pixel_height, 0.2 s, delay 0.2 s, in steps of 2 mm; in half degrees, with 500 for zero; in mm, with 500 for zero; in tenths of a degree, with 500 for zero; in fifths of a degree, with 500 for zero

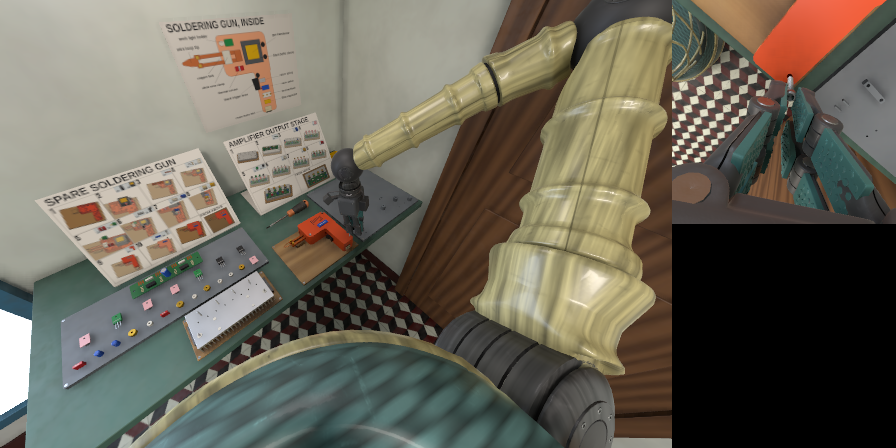R 62 550 496, 14 99 -6, 39 0 92, 8. Base. Head -27 47. Camera 1454, 0 73 68, 100 0 0

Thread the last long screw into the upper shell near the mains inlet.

R353228449501499499497 E501500
